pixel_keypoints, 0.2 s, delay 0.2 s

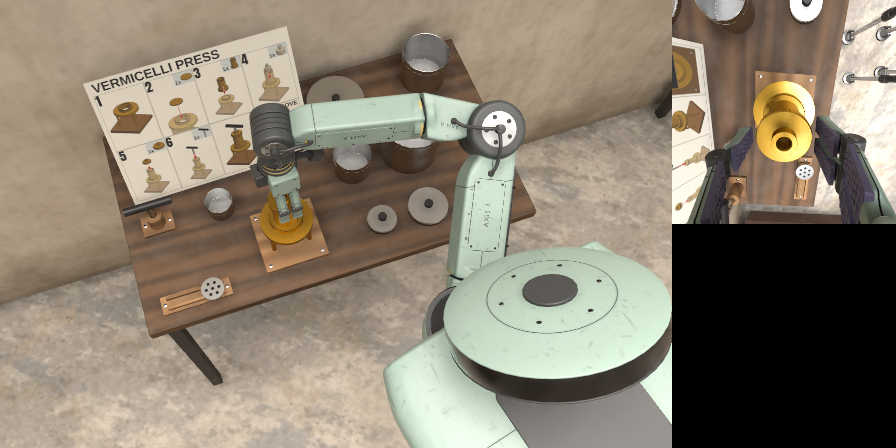R -102 -52 1351, 0 39 92, 38 85 -37, 68. Base. Camera 1419, 0 -40 -92

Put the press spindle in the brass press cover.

R422397474424425472434462480
